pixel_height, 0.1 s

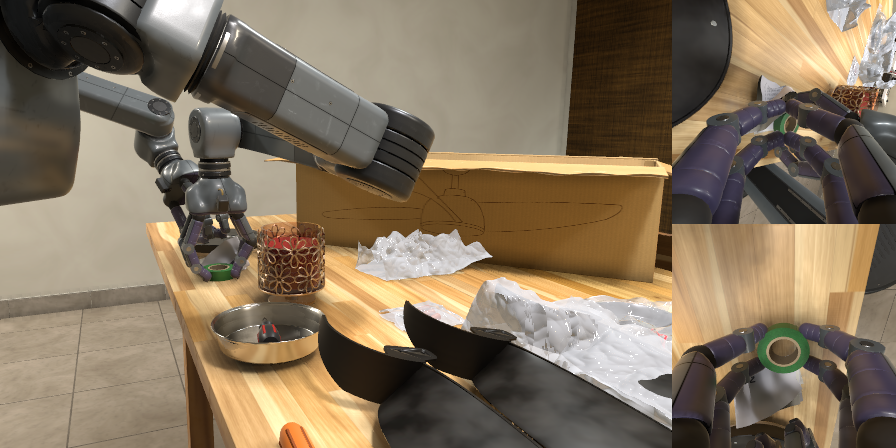R -226 279 1033, 0 100 1, -93 0 -38, 35, tips 23 -27 175, 22 27 175, -22 31 175, -22 -32 175. L -252 224 1116, 56 70 -45, 48 -71 -51, 0, tips 22 9 176, 22 -7 175, -22 -8 176, -22 8 176. Camera 296, 0 18 98, 100 0 0

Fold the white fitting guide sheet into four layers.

R218269016500500500485t499513495i500480494m500478494r500522494 L215240056498500498500t500498499i500504499m500503499r500497499
